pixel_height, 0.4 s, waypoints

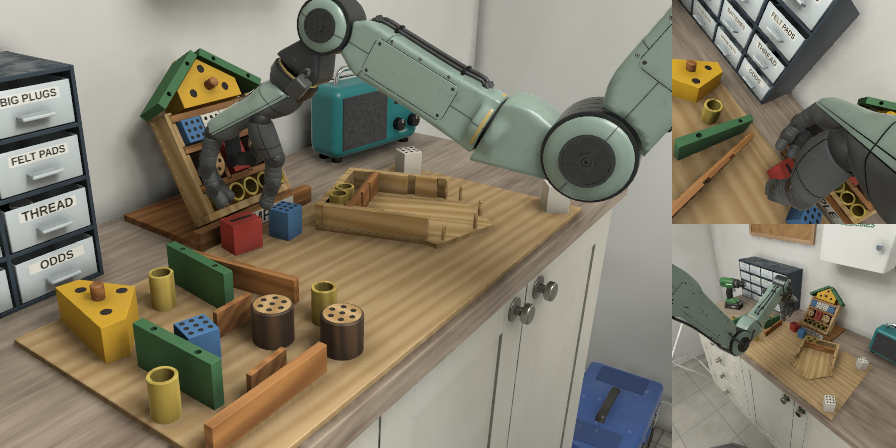R -125 355 909, 1 100 0, -96 1 29, 43, tips 20 25 149, 31 87 150, 8 87 150, -13 48 80. Base. Camera 469, 0 40 92, 100 0 0

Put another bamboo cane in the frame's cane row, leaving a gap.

R168232102500498501501t500500500i500500500m500500500r500500500 B500500500
